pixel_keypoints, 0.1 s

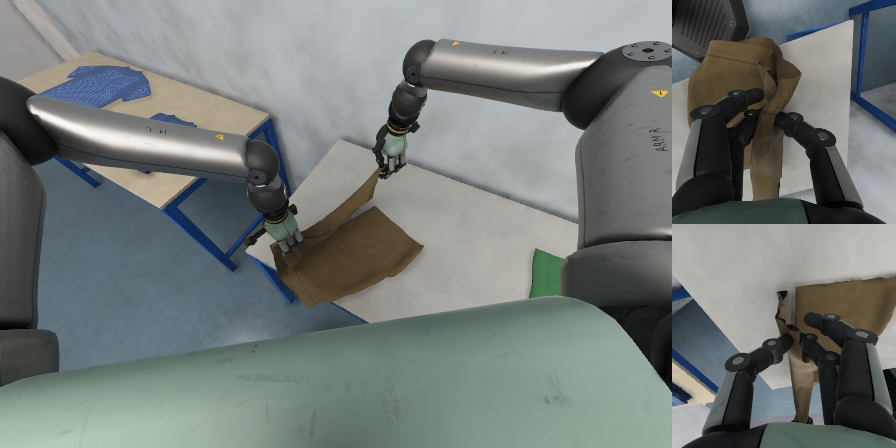R 146 -192 724, -9 41 91, 60 75 -28, 0, tips 0 2 140, 23 31 146, 0 14 151, -23 31 147. L -150 41 663, -5 45 89, -64 -70 32, 0, tips 0 -8 138, 23 -31 147, 0 -21 151, -23 -31 147. Base. Head -8 58. Camera 1565, 0 -53 -85

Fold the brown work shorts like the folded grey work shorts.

R558374504543411503547417504t500517488i500500501m500470486r500500500 L442494501t500487490i500499500m500529488r500500500 B500500500
